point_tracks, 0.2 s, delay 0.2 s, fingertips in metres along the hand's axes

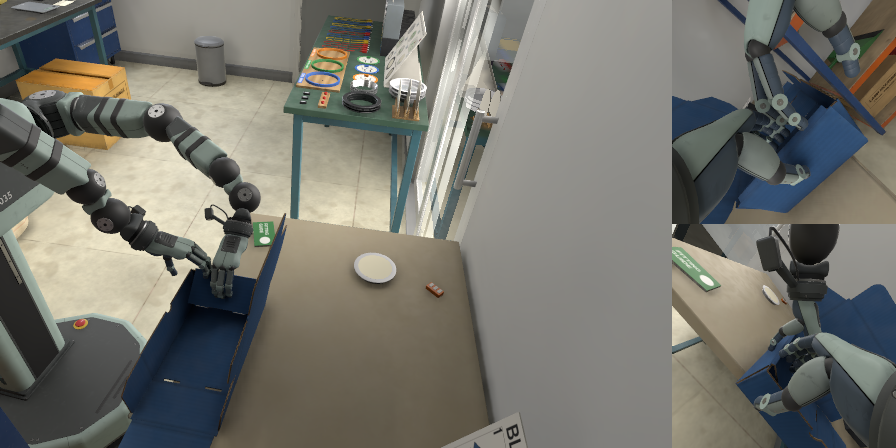R -321 101 983, 15 77 62, 99 -11 -10, 63, tips 12 0 104, 19 74 106, 3 78 105, -11 79 102. L -249 137 988, -11 89 44, 13 -43 90, 46, tips 13 -9 105, 18 -67 105, 4 -68 105, -10 -63 102. Base. Camera 1628, 9 -78 -62
0: (169.3, 227.3, 0.909)
1: (171.9, 270.6, 0.988)
2: (207.8, 267.0, 0.979)
3 thumb: (0.012, 0.000, 0.104)
4 index: (0.019, 0.074, 0.106)
5 middle: (0.003, 0.078, 0.105)
6 ring: (-0.011, 0.079, 0.102)
10: (222.9, 237.6, 0.935)
11: (227.9, 276.9, 1.017)
12: (217.2, 293.4, 0.958)
13 thumb: (0.013, -0.009, 0.105)
14 index: (0.018, -0.067, 0.105)
15 middle: (0.004, -0.068, 0.105)
16 ring: (-0.010, -0.063, 0.102)
base: (0.000, 0.000, 0.000)

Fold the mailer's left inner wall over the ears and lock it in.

0: (171.6, 231.9, 0.914)
1: (171.9, 274.7, 0.992)
2: (208.8, 271.8, 0.985)
4 index: (0.017, 0.078, 0.106)
10: (224.0, 238.5, 0.936)
11: (228.9, 277.6, 1.019)
12: (218.0, 294.5, 0.958)
13 thumb: (0.013, -0.010, 0.105)
14 index: (0.018, -0.070, 0.105)
15 middle: (0.004, -0.070, 0.105)
16 ring: (-0.010, -0.071, 0.102)
